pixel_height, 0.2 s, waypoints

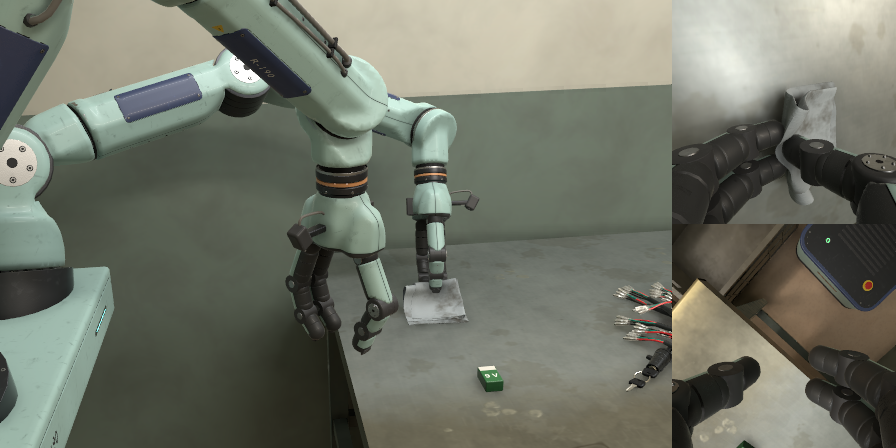R -4 433 870, -2 100 2, -73 -3 69, 39, tips 0 -32 177, 15 30 178, -15 30 178. L 162 562 1304, 0 91 -43, 1 -43 -91, 0, tips 0 10 175, 15 -8 177, -15 -9 177. Camera 606, -1 32 95, 100 3 0

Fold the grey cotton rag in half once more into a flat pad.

R341327173500500500499t500501500i500499500m500500500 L433282037497500500500t500495497i500505498m500504498
